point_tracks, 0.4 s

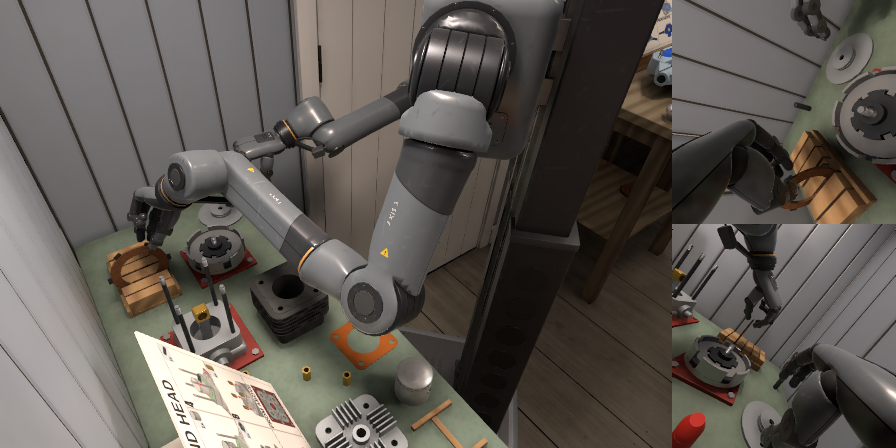R -212 -87 1092, -44 79 43, -80 -13 -59, 64, tips 17 6 124, 27 86 125, 6 87 125, -13 40 67. L -346 28 915, -41 84 36, 56 55 -63, 14, tips 17 -32 123, 25 -62 125, 6 -62 125, -13 -40 67. Base. Camera 743, -2 -75 -66
0: (259.7, 137.2, 1.041)
1: (256.4, 187.2, 1.116)
2: (221.9, 180.6, 1.067)
3: (0.017, 0.006, 0.124)
4: (0.027, 0.086, 0.125)
5: (0.006, 0.087, 0.125)
6: (-0.013, 0.040, 0.067)
10: (168.2, 182.2, 0.871)
11: (152.3, 243.2, 0.904)
12: (146.4, 233.0, 0.925)
13: (0.017, -0.032, 0.123)
14: (0.025, -0.062, 0.125)
15: (0.006, -0.062, 0.125)
16: (-0.013, -0.040, 0.067)
base: (0.000, 0.000, 0.000)

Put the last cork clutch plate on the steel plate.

4: (0.027, 0.087, 0.125)
6: (-0.013, 0.041, 0.066)
10: (166.0, 187.9, 0.877)
11: (150.2, 248.3, 0.909)
12: (144.4, 238.0, 0.930)
16: (-0.013, -0.040, 0.066)
